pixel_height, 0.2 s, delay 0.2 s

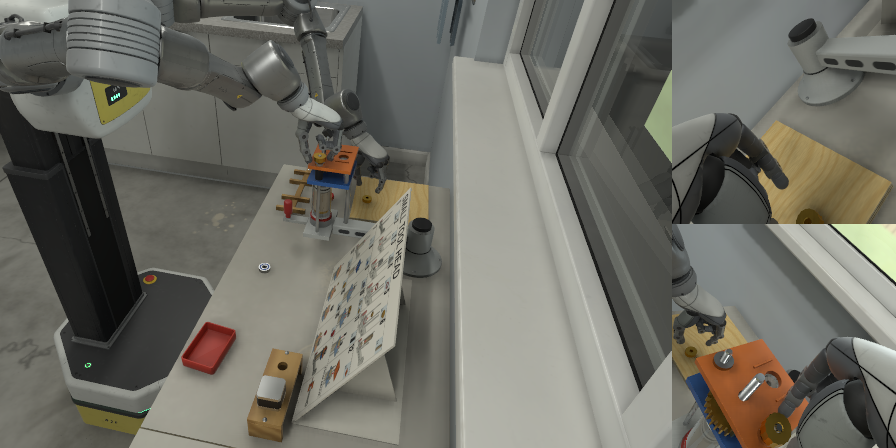R -7 526 922, -1 100 0, 96 1 27, 18, tips 15 26 135, 16 75 135, 7 47 80, -11 43 71. L 134 745 1149, 0 100 0, -86 0 51, 28, tips 14 -20 134, 17 -81 135, 7 -47 80, -11 -44 71. Base. Camera 816, 3 61 79, 100 -5 0

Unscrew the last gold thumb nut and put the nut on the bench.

R319154289499606499501t500500500i500499500m500500500r500500500 L368184071500500500501t500500500m500500499r500500499 B500500500
